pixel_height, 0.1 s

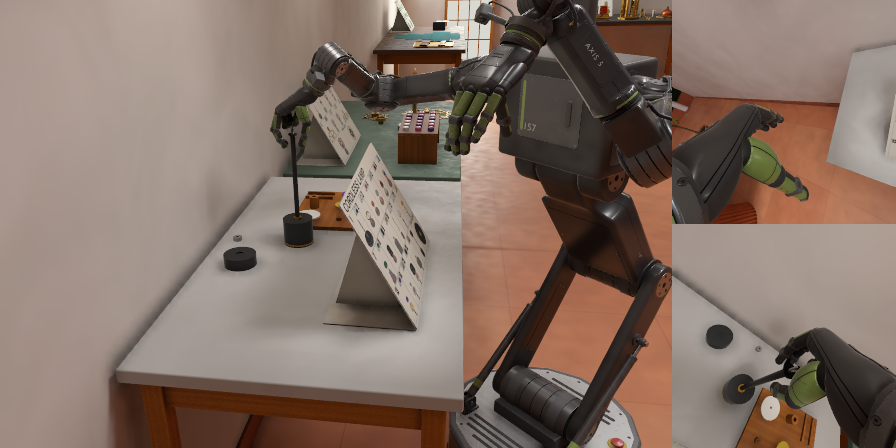R -122 436 1532, 0 100 0, -99 0 14, 27, tips 15 25 124, 24 66 125, 6 67 125, -10 40 62, -22 40 54. L 211 272 950, 0 100 0, 82 0 57, 96, tips 15 12 123, 21 -106 124, 4 -106 125, -13 -107 122, -28 -104 102. Base. Camera 708, -1 40 92, 100 3 0

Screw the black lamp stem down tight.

R291141272500470500498t500502500i500500500m500500500r500500501l501500503 L479136436 B500500500
